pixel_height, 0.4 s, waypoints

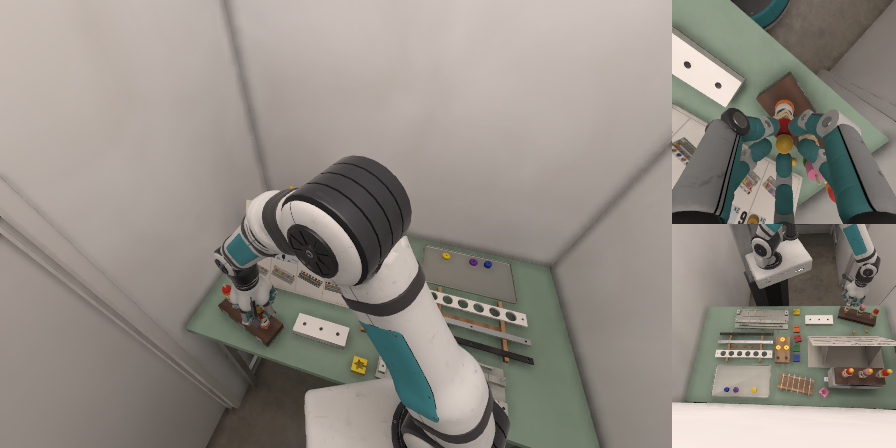R -215 726 367, 0 100 0, -84 0 55, 29, tips 0 -21 146, 20 -6 146, 13 19 146, -14 20 146, -20 -7 146. Base. Camera 877, 0 72 70, 100 0 0

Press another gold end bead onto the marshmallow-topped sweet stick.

R258308156500500500501t500498501i502499501m500500501r500499501l498500500 B500500500
